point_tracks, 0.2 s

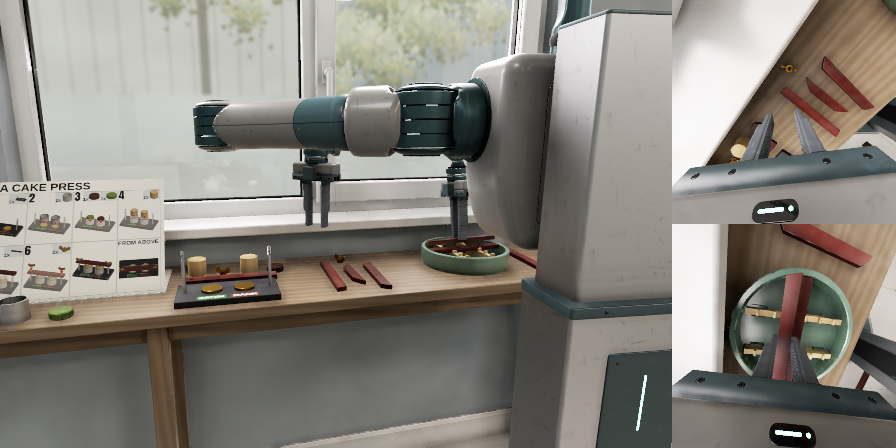R 372 35 1370, 5 100 7, 29 6 -95, 24. L -54 -5 1274, 0 98 21, 87 11 -48, 39. Base. Camera 401, 0 -98 -21
0: (457.4, 194.8, 1.361)
1: (454.5, 234.0, 1.391)
2: (462.6, 235.2, 1.349)
10: (315.4, 178.4, 1.248)
11: (324.7, 222.2, 1.260)
12: (306.9, 220.0, 1.288)
base: (0.000, 0.000, 0.000)

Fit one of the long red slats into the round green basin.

0: (456.8, 195.6, 1.365)
1: (456.0, 235.0, 1.383)
2: (459.7, 235.6, 1.364)
